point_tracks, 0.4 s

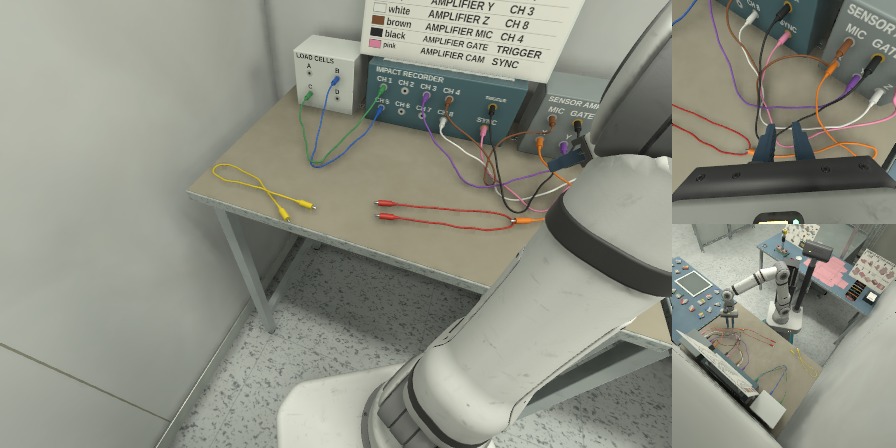R 416 -112 583, -18 17 97, 94 -27 22, 22. Base. Head -10 49. Camera 475, 0 -65 -76
0: (633.1, 133.1, 0.466)
1: (552.8, 164.7, 0.578)
2: (570.5, 159.5, 0.587)
base: (0.000, 0.000, 0.000)
head: (-0.175, 0.859)

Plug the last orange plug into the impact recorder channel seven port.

0: (653.1, 143.6, 0.456)
1: (562.6, 184.1, 0.549)
2: (568.7, 171.7, 0.570)
